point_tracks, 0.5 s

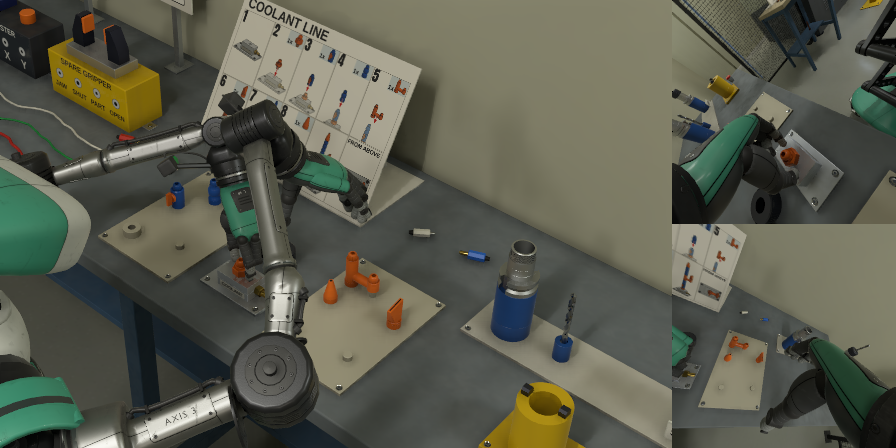R -28 -7 1580, -3 79 62, 86 -29 41, 96, tips 15 -12 123, 21 106 124, 4 106 125, -13 107 122, -28 104 102. L -154 66 1842, -2 79 61, -47 -55 69, 23, tips 16 -20 124, 15 -74 125, 6 -43 74, -10 -40 65, -22 -40 59. Camera 1249, 3 -79 -62
0: (316.6, 147.4, 1.506)
1: (278.5, 229.8, 1.557)
2: (350.2, 206.1, 1.604)
3: (0.015, -0.012, 0.123)
4: (0.021, 0.106, 0.124)
5: (0.004, 0.106, 0.125)
6: (-0.013, 0.107, 0.122)
7: (-0.028, 0.104, 0.102)
10: (239.3, 205.1, 1.769)
11: (236.2, 255.8, 1.857)
12: (247.0, 271.0, 1.827)
13: (0.016, -0.020, 0.124)
14: (0.015, -0.074, 0.125)
15: (0.006, -0.043, 0.074)
16: (-0.010, -0.040, 0.065)
17: (-0.022, -0.040, 0.059)

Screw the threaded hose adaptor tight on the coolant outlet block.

0: (316.5, 147.4, 1.506)
1: (278.5, 229.8, 1.557)
2: (350.1, 206.0, 1.604)
10: (238.6, 205.3, 1.769)
11: (234.6, 257.5, 1.854)
12: (247.2, 269.4, 1.831)
13: (0.015, -0.024, 0.124)
14: (0.016, -0.071, 0.125)
16: (-0.010, -0.041, 0.066)
17: (-0.021, -0.039, 0.059)
